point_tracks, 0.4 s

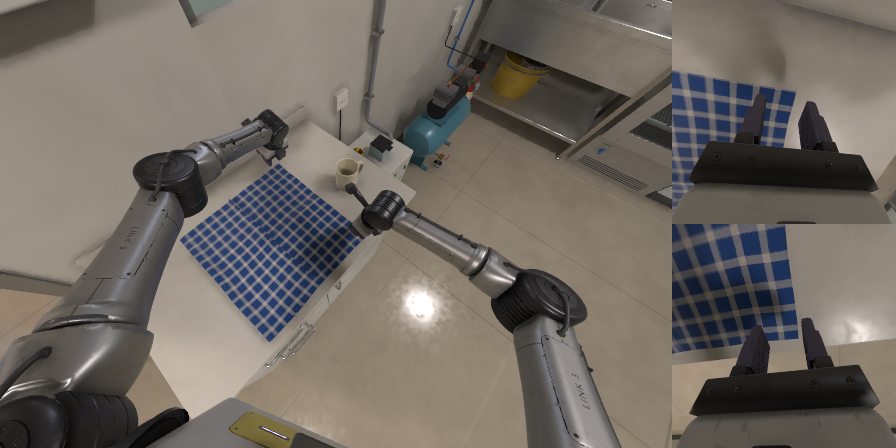R 73 3 698, -25 21 95, 67 -67 32, 42. L -230 -246 818, -25 21 95, 67 -67 33, 42. Base. Head 18 64. Camera 696, 0 -44 -90
0: (374.6, 214.8, 0.584)
1: (352.1, 230.8, 0.688)
2: (364.8, 217.5, 0.708)
10: (271.4, 137.0, 0.705)
11: (278.4, 151.0, 0.828)
12: (265.4, 160.7, 0.808)
base: (0.000, 0.000, 0.000)
head: (0.316, 1.118)

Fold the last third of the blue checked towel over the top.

0: (373.3, 216.2, 0.597)
1: (351.7, 231.3, 0.700)
2: (363.2, 219.4, 0.719)
10: (272.9, 139.8, 0.716)
11: (278.9, 153.7, 0.839)
12: (267.0, 162.4, 0.820)
head: (0.314, 1.118)
